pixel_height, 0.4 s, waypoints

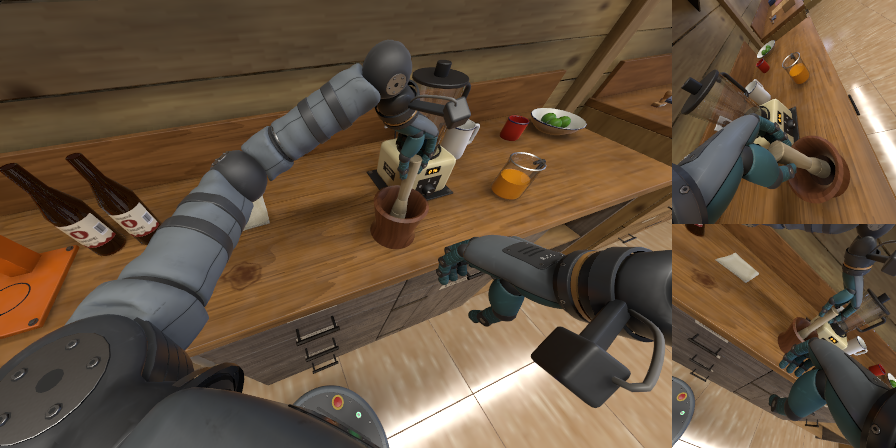R 177 307 130, 0 100 0, -34 0 94, 44, tips 15 18 124, 21 76 125, 4 76 125, -12 77 122, -27 79 109. L 156 288 394, 0 100 0, -77 0 -64, 22, tips 15 -29 125, 23 -67 125, 6 -64 125, -10 -42 57, -21 -41 52. Camera 492, 0 76 65, 100 0 0

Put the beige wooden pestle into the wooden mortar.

R461294186500500500501t500500500m500500500r500500500l500500500 L408173195500500500485t501493498i499505499m500503499r500500500l501500500
